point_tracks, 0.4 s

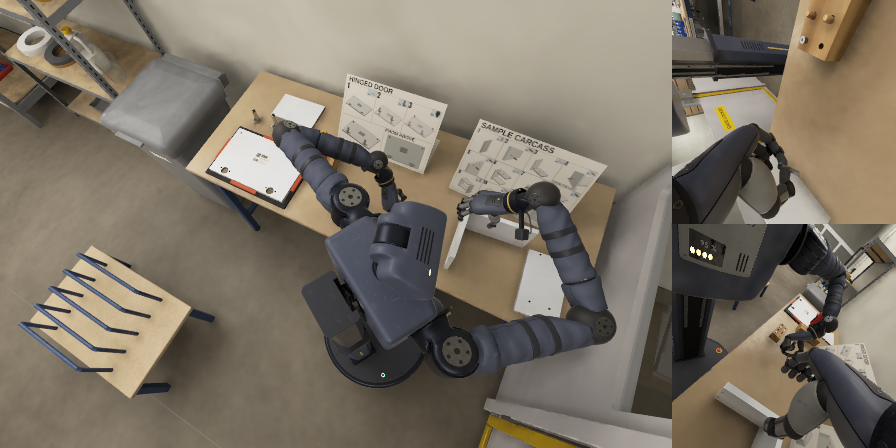R 419 -9 1023, 11 39 91, -92 -31 25, 68, tips 15 6 125, 21 88 125, 4 88 125, -13 89 122, -28 91 109. L 255 -63 1271, 81 27 52, 33 -94 -3, 0, tips 18 -36 106, 19 -53 108, 7 -45 63, -10 -43 56, -22 -42 51. Base. Camera 1282, -11 -40 -91
0: (486.7, 202.0, 0.913)
1: (490.0, 224.5, 1.012)
2: (460.2, 215.5, 1.033)
3: (0.015, 0.006, 0.125)
4: (0.021, 0.088, 0.125)
5: (0.004, 0.088, 0.125)
6: (-0.013, 0.089, 0.122)
7: (-0.028, 0.091, 0.109)
10: (379.6, 196.0, 1.208)
11: (404.4, 203.5, 1.270)
12: (402.6, 208.6, 1.271)
13: (0.018, -0.036, 0.106)
14: (0.019, -0.053, 0.108)
15: (0.007, -0.045, 0.063)
16: (-0.010, -0.043, 0.056)
17: (-0.022, -0.042, 0.051)
base: (0.000, 0.000, 0.000)

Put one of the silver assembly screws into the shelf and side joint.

0: (486.7, 202.0, 0.913)
1: (490.0, 224.5, 1.012)
2: (460.2, 215.5, 1.034)
5: (0.004, 0.089, 0.126)
7: (-0.027, 0.091, 0.109)
10: (389.0, 196.8, 1.228)
11: (417.5, 203.6, 1.267)
12: (415.3, 208.5, 1.272)
13: (0.019, -0.041, 0.104)
14: (0.020, -0.049, 0.105)
17: (-0.021, -0.041, 0.051)
